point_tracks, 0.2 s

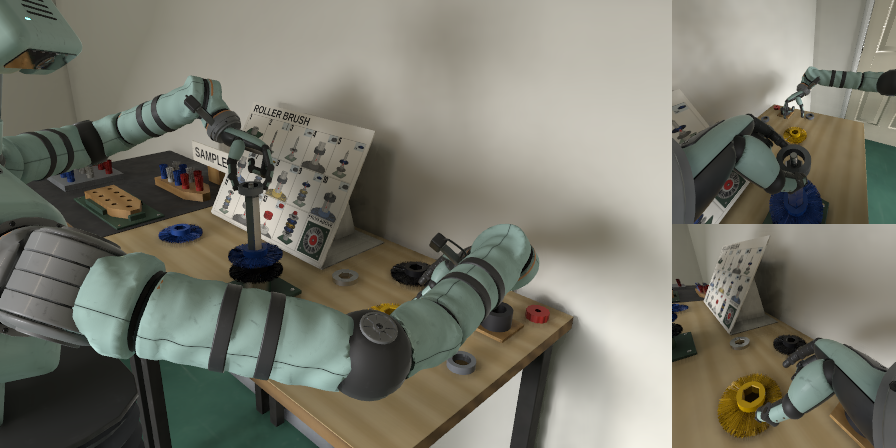R 141 110 929, -62 62 48, 30 -38 88, 42, tips 13 2 105, 13 76 106, 6 37 62. L -147 -70 979, 3 96 -29, -100 2 -5, 25, tips 13 -13 104, 13 -62 105, 5 -38 53. Base. Camera 537, 0 -92 -39
0: (472.7, 245.2, 0.872)
1: (416.6, 298.0, 0.902)
2: (422.7, 280.1, 0.956)
3: (0.013, 0.002, 0.105)
4: (0.013, 0.076, 0.106)
5: (0.006, 0.037, 0.062)
10: (251.8, 121.4, 1.013)
11: (238.1, 183.4, 0.977)
12: (263.9, 183.1, 0.980)
13: (0.013, -0.013, 0.104)
14: (0.013, -0.062, 0.105)
15: (0.005, -0.038, 0.053)
base: (0.000, 0.000, 0.000)

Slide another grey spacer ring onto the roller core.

0: (472.7, 245.1, 0.872)
1: (416.6, 298.0, 0.902)
2: (422.7, 280.0, 0.957)
4: (0.013, 0.077, 0.105)
10: (252.0, 123.9, 1.014)
11: (242.8, 185.9, 0.979)
12: (259.7, 185.7, 0.981)
13: (0.014, -0.029, 0.101)
14: (0.014, -0.047, 0.101)
15: (0.005, -0.038, 0.052)
